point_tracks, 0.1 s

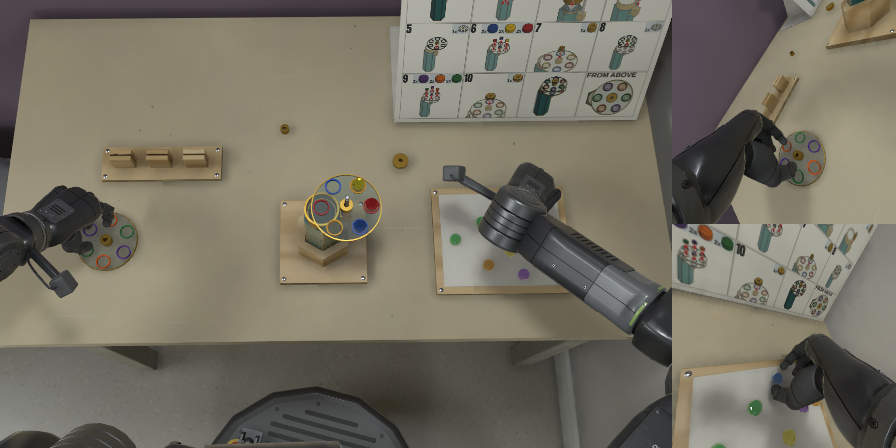R 284 -35 1133, 0 31 95, 60 -76 24, 15, tips 15 26 124, 15 68 125, 6 44 74, -10 40 66, -21 39 60. L -375 15 1085, -2 30 95, -55 79 -26, 17, tips 14 -24 124, 15 -70 125, 7 -43 74, -10 -41 66, -22 -39 59. Base. Camera 1091, 1 -31 -95
0: (528.4, 173.9, 1.019)
1: (503.3, 209.5, 1.129)
2: (514.9, 193.2, 1.137)
3: (0.015, 0.026, 0.124)
4: (0.015, 0.068, 0.125)
5: (0.006, 0.044, 0.074)
6: (-0.010, 0.040, 0.066)
7: (-0.021, 0.039, 0.060)
10: (68.5, 207.8, 0.971)
11: (87.6, 242.2, 1.080)
12: (103.0, 223.2, 1.090)
13: (0.014, -0.024, 0.124)
14: (0.015, -0.070, 0.125)
15: (0.007, -0.043, 0.074)
16: (-0.010, -0.041, 0.066)
17: (-0.022, -0.039, 0.059)
base: (0.000, 0.000, 0.000)

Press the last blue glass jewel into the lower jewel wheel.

0: (528.4, 173.8, 1.019)
1: (504.4, 207.9, 1.129)
2: (513.7, 194.8, 1.136)
3: (0.015, 0.031, 0.124)
4: (0.015, 0.063, 0.125)
7: (-0.021, 0.039, 0.059)
10: (68.5, 208.0, 0.970)
11: (87.6, 242.3, 1.080)
12: (103.0, 223.3, 1.090)
13: (0.015, -0.024, 0.124)
16: (-0.010, -0.040, 0.066)
17: (-0.021, -0.039, 0.059)
